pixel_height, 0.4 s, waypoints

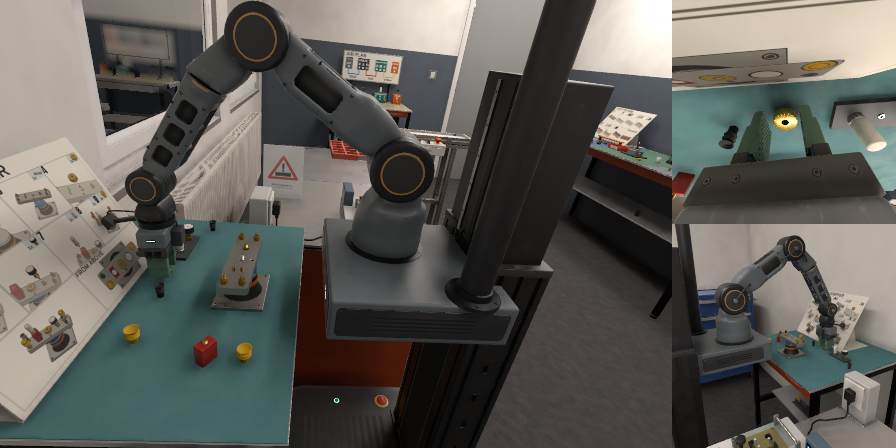R -327 455 651, 0 100 0, -14 0 99, 38. Base. Camera 480, 4 44 90, 99 -10 0

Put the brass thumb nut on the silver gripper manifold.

R163267017500500500462 B500500500
